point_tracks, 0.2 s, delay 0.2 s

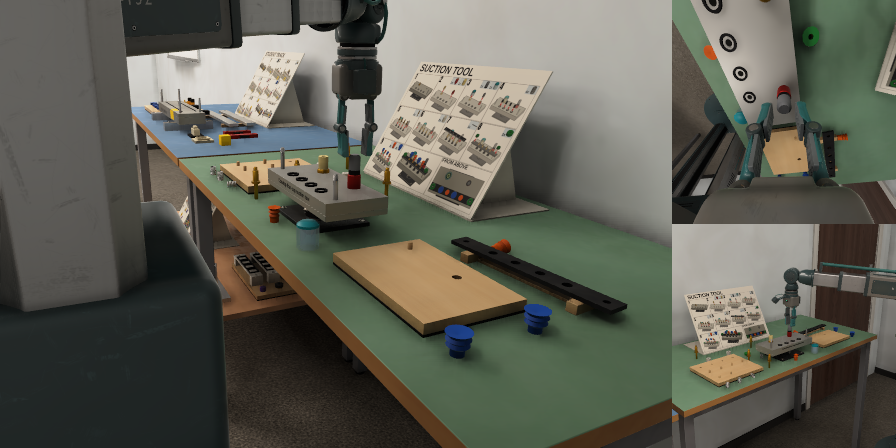R 32 -130 917, -1 95 33, 95 -9 30, 29. Base. Camera 1109, 2 -95 -32
0: (355.8, 71.5, 0.878)
1: (340.4, 146.3, 0.910)
2: (367.6, 144.9, 0.925)
base: (0.000, 0.000, 0.000)

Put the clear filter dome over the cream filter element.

0: (326.4, 58.6, 0.829)
1: (317.5, 141.5, 0.847)
2: (346.7, 132.6, 0.895)
